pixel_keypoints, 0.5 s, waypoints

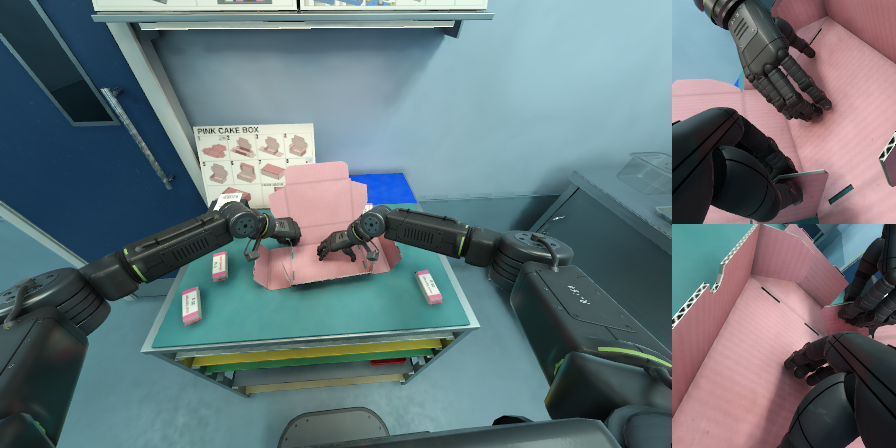R 3 106 688, -2 64 77, -100 -7 4, 81, tips 13 -10 102, 18 89 104, 3 90 105, -11 90 102, -24 88 86. L -134 57 672, -5 47 88, -95 26 -19, 0, tips 12 -33 104, 17 -42 104, 3 -43 106, -10 -44 102, -23 -40 92. Base. Head -5 46. Camera 1453, 0 -69 -72

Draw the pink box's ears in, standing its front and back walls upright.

R509498443524540446491537448t503504501i500501500m500497502r500500500l500500500 L451526495453543506459541505t507464477i499518489m501514492r501507497l501501500 B500500500 E499500
